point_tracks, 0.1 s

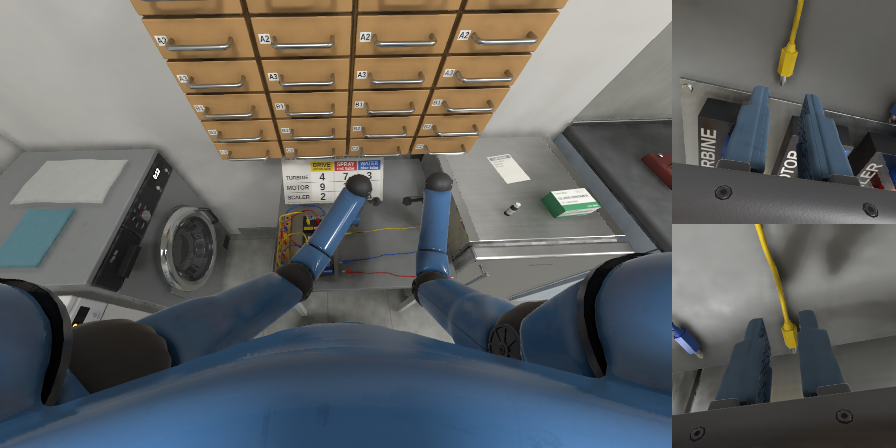R 360 -11 871, 21 50 84, 0 -86 51, 24. L 35 7 838, -14 51 85, 10 86 -50, 24. Base. Camera 794, 0 -50 -86
0: (432.3, 202.6, 0.770)
1: (428.9, 225.2, 0.860)
2: (426.5, 215.5, 0.882)
10: (350.8, 206.5, 0.736)
11: (345.1, 230.0, 0.827)
12: (343.7, 219.7, 0.849)
base: (0.000, 0.000, 0.000)

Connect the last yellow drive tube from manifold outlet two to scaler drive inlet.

0: (434.8, 203.3, 0.772)
1: (433.6, 225.2, 0.860)
2: (431.1, 215.5, 0.883)
10: (357.3, 208.3, 0.752)
11: (348.5, 231.2, 0.841)
12: (347.1, 221.0, 0.863)
